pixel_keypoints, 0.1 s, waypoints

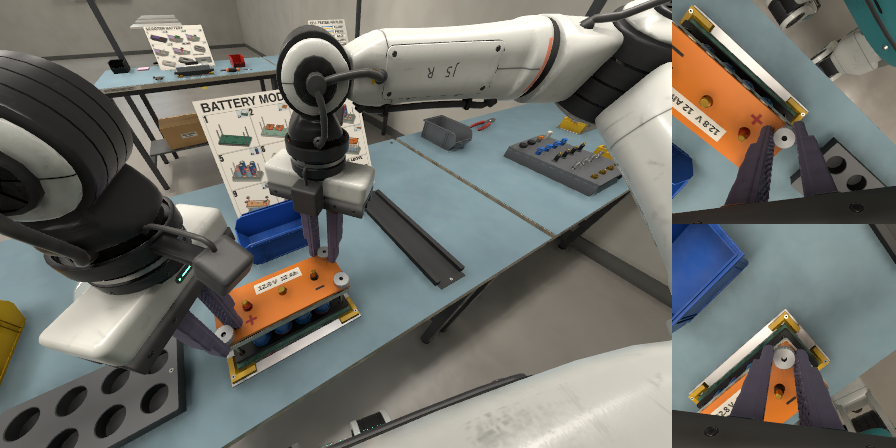R -21 46 385, 0 70 71, 93 26 -26, 24. L -144 142 289, 0 70 71, -18 70 -69, 23. Base. Camera 426, 0 -70 -71

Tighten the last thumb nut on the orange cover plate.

R484457498484529511490550485 L343591504375671535402650472 B500500500
